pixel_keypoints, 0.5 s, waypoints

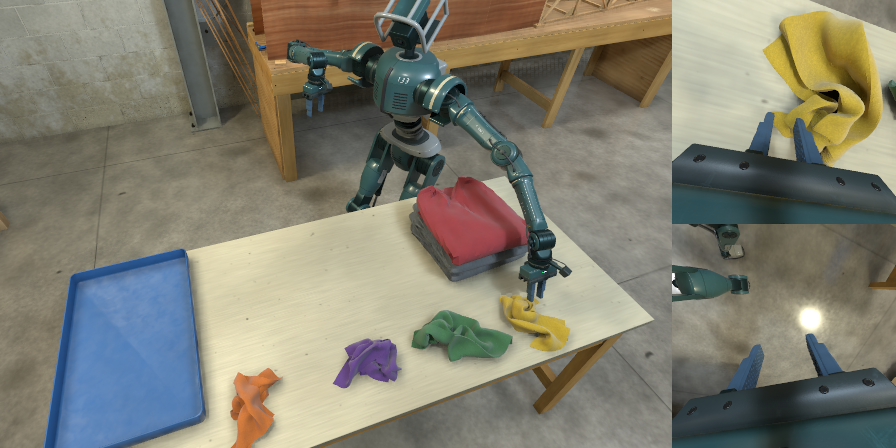R -89 -477 1705, -7 75 65, -63 48 -62, 60. L 656 237 1333, 11 90 43, -93 24 -27, 28. Base. Camera 1938, 0 -71 -70

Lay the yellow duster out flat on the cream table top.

R479288500 L698565511689614511700607510 B500500500
